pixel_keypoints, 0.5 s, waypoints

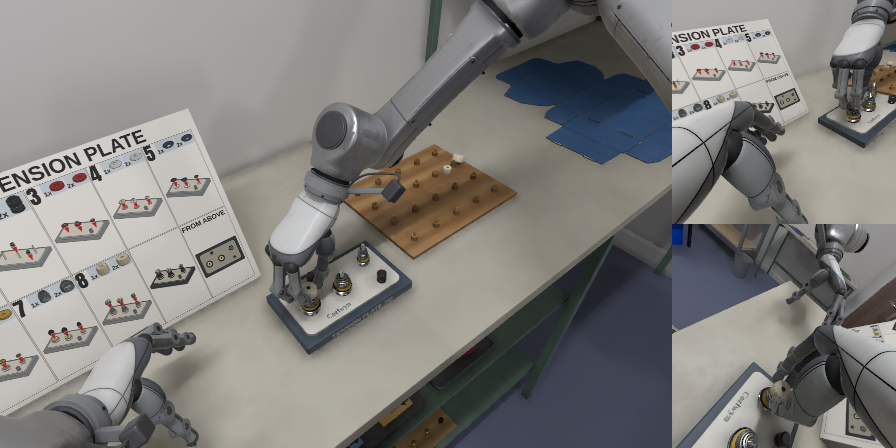R -40 96 671, 4 73 68, -71 50 -50, 17, tips 16 32 134, 26 65 136, 7 67 135, -11 46 60. L -185 201 564, 41 46 79, 32 74 -60, 104, tips 9 10 133, 25 -112 135, 6 -113 135, -11 -113 131. Base. Camera 601, -4 -73 -68

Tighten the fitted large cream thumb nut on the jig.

R464508499480592489465598511t500508498i499495499m501495499r500499501 L275707500
